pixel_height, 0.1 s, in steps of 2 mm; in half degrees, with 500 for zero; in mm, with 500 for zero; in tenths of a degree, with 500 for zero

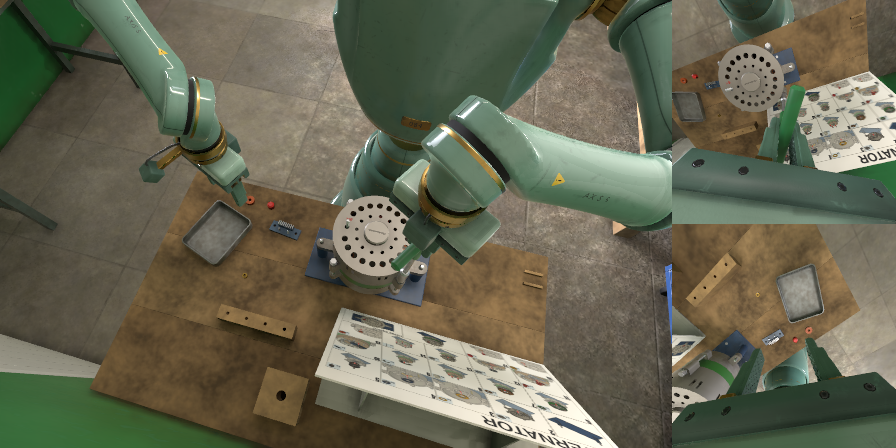R -192 591 337, 0 100 0, -76 0 65, 58. L 118 474 186, 0 100 0, 69 1 -73, 14. Base. Camera 1574, 0 91 41, 100 0 0

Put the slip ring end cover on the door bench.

R226187491 L422242550500542500486 B500500500
